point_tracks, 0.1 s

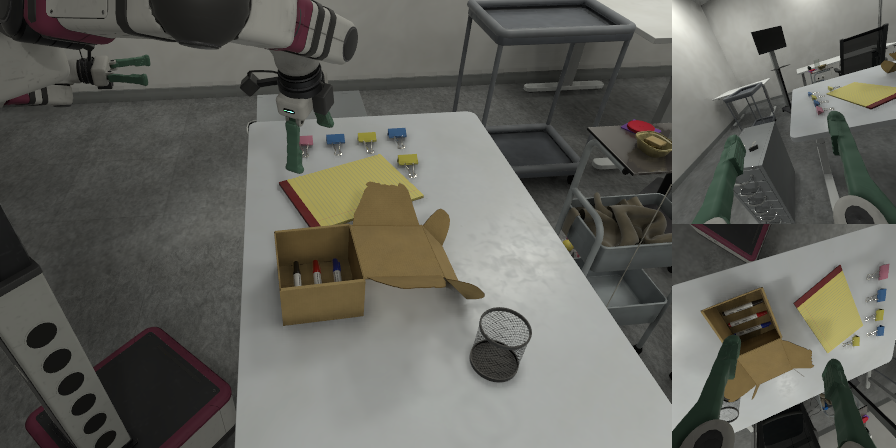R -43 -137 844, 7 59 81, 42 -75 51, 100. L -504 -405 1319, 97 -9 21, 22 66 -72, 100. Camera 1495, 0 -76 -65
0: (300.6, 83.4, 0.747)
1: (292.7, 166.0, 0.813)
2: (324.7, 118.3, 0.875)
10: (94.0, 69.8, 1.293)
11: (141.7, 79.4, 1.276)
12: (144.4, 59.1, 1.362)

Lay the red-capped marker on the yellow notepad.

0: (311.0, 110.0, 0.753)
1: (291.7, 184.1, 0.828)
2: (343.3, 145.2, 0.872)
10: (93.9, 69.8, 1.293)
11: (141.7, 79.3, 1.276)
12: (144.3, 59.0, 1.362)
